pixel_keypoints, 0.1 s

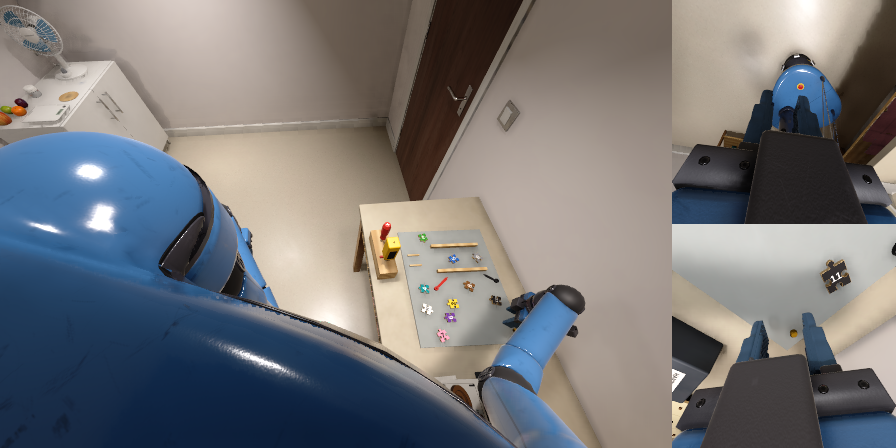R 582 310 806, 1 52 85, 55 -71 43, 41. L -306 99 809, 0 52 85, 99 -13 8, 26. Base. Camera 947, 0 -52 -85

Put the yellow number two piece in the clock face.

R679611532656637527657612530 L395517500 B500500500
